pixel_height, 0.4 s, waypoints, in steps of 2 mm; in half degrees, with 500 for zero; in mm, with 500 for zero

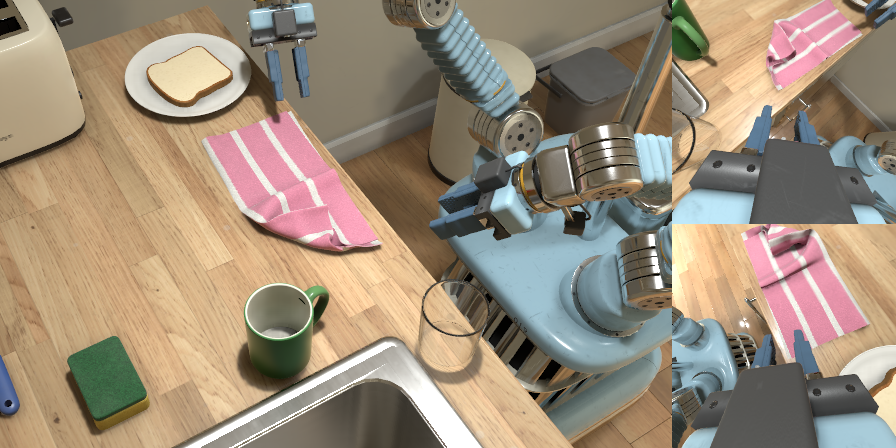R -42 845 944, 17 73 -67, -97 0 -25, 28. L 167 815 681, -67 71 23, 33 0 94, 34. Camera 1813, 2 77 63, 100 -3 0

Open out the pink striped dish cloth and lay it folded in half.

R288096481505493501500 L395200487498533496494
